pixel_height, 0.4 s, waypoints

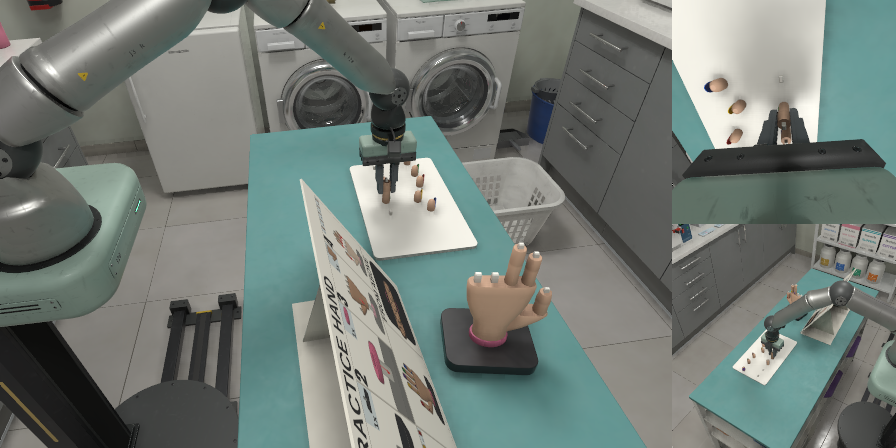R 83 574 816, 0 100 0, -99 0 -13, 16. Base. Camera 623, -3 64 77, 100 5 0

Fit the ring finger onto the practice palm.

R385182059500500500484
